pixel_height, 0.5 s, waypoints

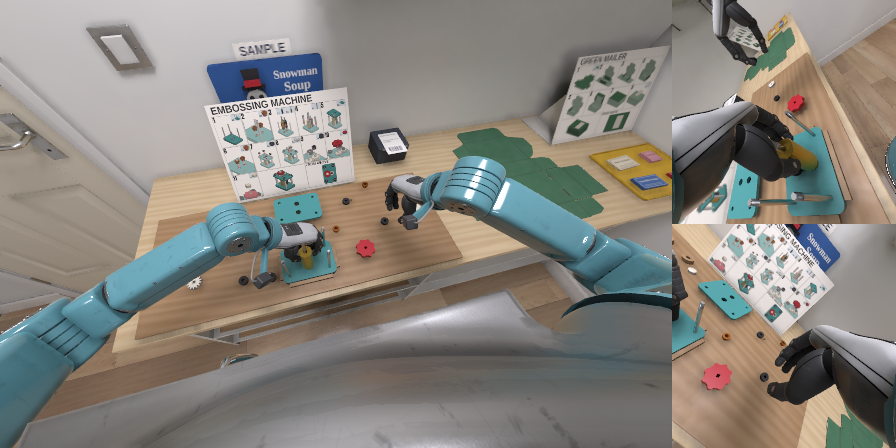R 148 440 312, 0 100 0, -32 0 95, 26, tips 15 26 124, 24 67 125, 7 67 126. L -76 512 236, 0 100 0, -82 0 -57, 27, tips 15 -26 124, 24 -66 125, 6 -68 125. Base. Camera 623, 0 85 53, 100 0 0

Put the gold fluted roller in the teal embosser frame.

R396211183t500501500m500499500 L305254101500500500485t501484496i498507498m500507498 B500500500
